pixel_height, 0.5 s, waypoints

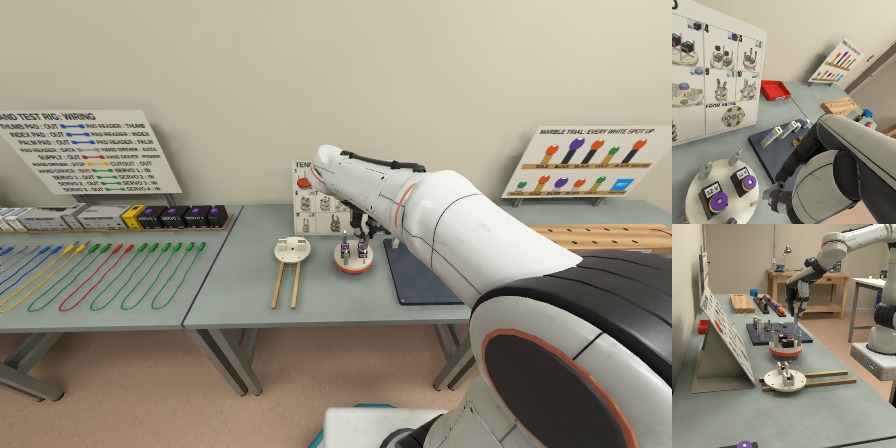R 96 460 523, 0 100 2, 86 -1 52, 2, tips 21 49 177, 23 80 179, 9 65 89, -14 61 79, -31 59 72. Base. Camera 620, 0 62 78, 100 0 0

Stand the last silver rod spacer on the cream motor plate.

R367236152500500500498t503512497i501490496m500500500r500500500l501500501 B500500500
